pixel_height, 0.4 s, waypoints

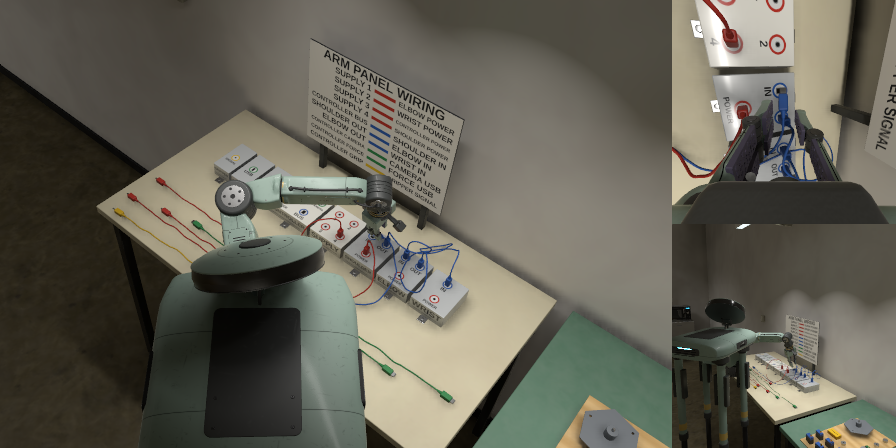R 205 1462 1302, 11 93 34, 64 -33 70, 28. Base. Camera 1586, 4 74 67, 100 -6 0

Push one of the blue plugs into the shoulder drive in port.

R379229120507499505500 B500500500
